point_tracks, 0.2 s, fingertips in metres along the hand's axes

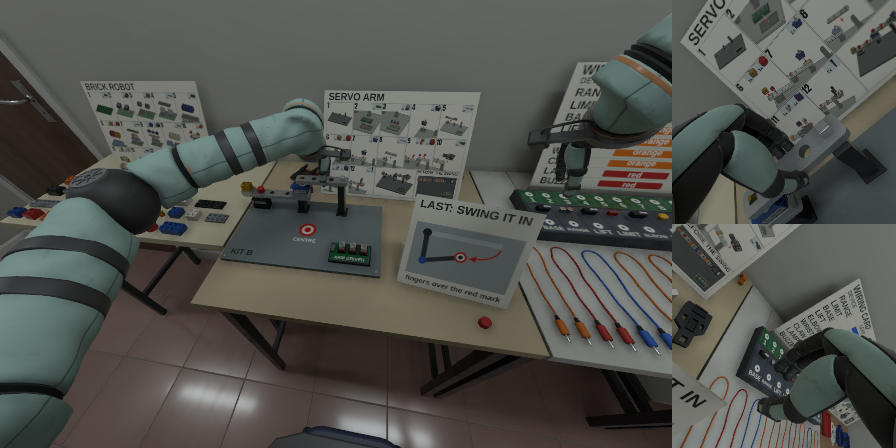R 382 -69 370, 31 74 59, 46 -66 60, 32, tips 13 17 105, 18 61 105, 3 62 106. L -29 -121 586, 5 67 74, -11 74 -67, 23, tips 13 -20 105, 17 -55 105, 3 -56 105. Base. Head 9 32. Camera 1266, -4 -69 -72
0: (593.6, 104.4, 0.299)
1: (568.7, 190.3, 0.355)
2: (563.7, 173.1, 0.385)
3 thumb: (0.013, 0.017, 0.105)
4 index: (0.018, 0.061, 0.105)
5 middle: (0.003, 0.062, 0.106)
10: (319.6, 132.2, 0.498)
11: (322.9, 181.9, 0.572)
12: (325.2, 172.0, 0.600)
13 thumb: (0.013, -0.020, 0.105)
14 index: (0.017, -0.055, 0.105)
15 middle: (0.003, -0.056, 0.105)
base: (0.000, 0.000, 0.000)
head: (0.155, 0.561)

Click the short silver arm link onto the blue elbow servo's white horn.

0: (593.3, 104.6, 0.299)
1: (568.5, 190.4, 0.355)
2: (563.5, 173.1, 0.386)
10: (319.2, 134.0, 0.500)
11: (323.3, 181.5, 0.579)
12: (324.9, 175.0, 0.598)
13 thumb: (0.014, -0.036, 0.100)
14 index: (0.017, -0.043, 0.101)
15 middle: (0.003, -0.052, 0.104)
head: (0.153, 0.561)
